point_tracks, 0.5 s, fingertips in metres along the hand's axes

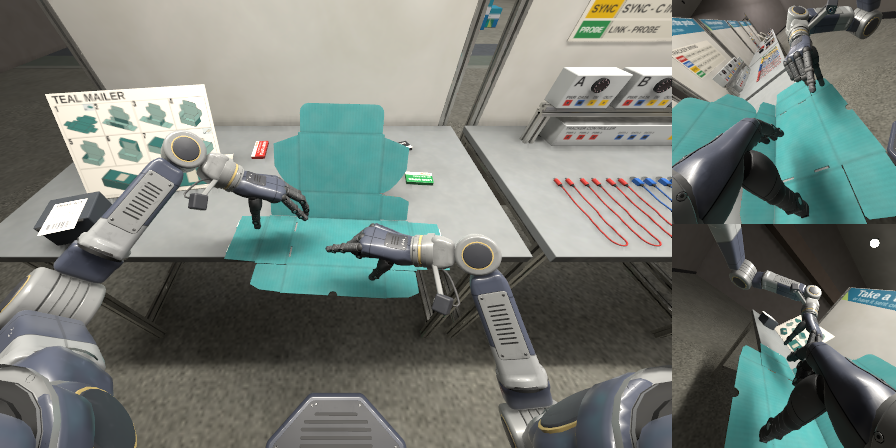R 35 84 532, -51 42 75, -80 -56 -23, 72, tips 15 -12 123, 15 106 124, 6 43 74, -10 40 66, -22 39 60. L -132 -10 589, 15 64 76, -98 21 2, 96, tips 15 12 123, 21 -104 125, 4 -107 126, -12 -107 121, -28 -104 102. Base. Head 0 49. Camera 1399, 0 -66 -75
0: (388.4, 241.8, 0.443)
1: (367.3, 272.7, 0.543)
2: (334.0, 250.7, 0.522)
3 thumb: (0.015, -0.012, 0.123)
4 index: (0.015, 0.106, 0.124)
5 middle: (0.006, 0.043, 0.074)
6 ring: (-0.010, 0.040, 0.066)
7 little: (-0.022, 0.039, 0.060)
10: (261.1, 180.4, 0.499)
11: (256.5, 223.9, 0.591)
12: (303.6, 213.9, 0.588)
13 thumb: (0.015, 0.012, 0.123)
14 index: (0.021, -0.104, 0.125)
15 middle: (0.004, -0.107, 0.126)
16 ring: (-0.012, -0.107, 0.121)
17 little: (-0.028, -0.104, 0.102)
base: (0.000, 0.000, 0.000)
head: (0.001, 0.850)

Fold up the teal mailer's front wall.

0: (387.5, 259.3, 0.435)
1: (357.2, 282.6, 0.536)
2: (327.7, 257.6, 0.504)
3 thumb: (0.015, -0.013, 0.123)
5 middle: (0.006, 0.044, 0.075)
7 little: (-0.021, 0.039, 0.060)
10: (279.5, 182.2, 0.522)
11: (271.8, 222.5, 0.616)
12: (317.3, 216.1, 0.608)
14 index: (0.021, -0.105, 0.124)
17 little: (-0.028, -0.105, 0.102)
head: (-0.001, 0.850)
